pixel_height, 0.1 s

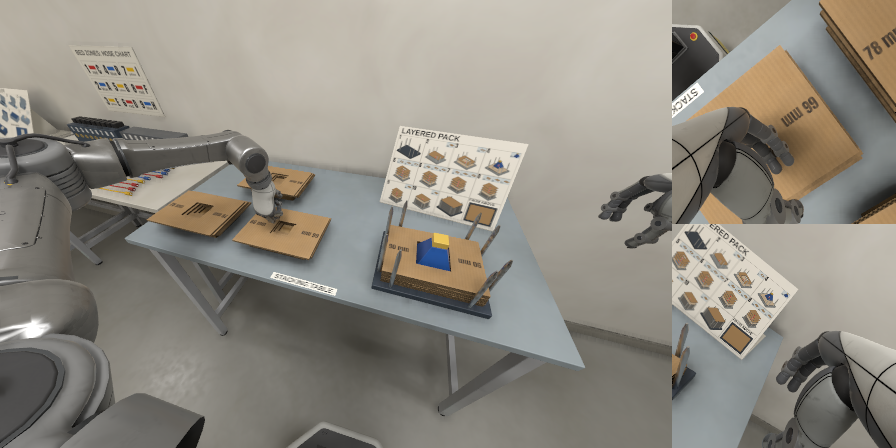R 550 290 319, 1 100 8, 33 -8 94, 56, tips 13 15 134, 26 87 135, 7 87 135, -11 43 71. L -197 446 605, 24 61 76, 18 -79 58, 38, tips 14 -24 134, 26 -77 135, 6 -78 135, -11 -43 72. Base. Head 14 41. Camera 554, 0 66 75, 100 0 0

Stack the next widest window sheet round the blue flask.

R621226264500500500501t500500500i500500500m500499500r500500500 L269196108501500500500t500500499i500499500r500500500 B500500500 E499500
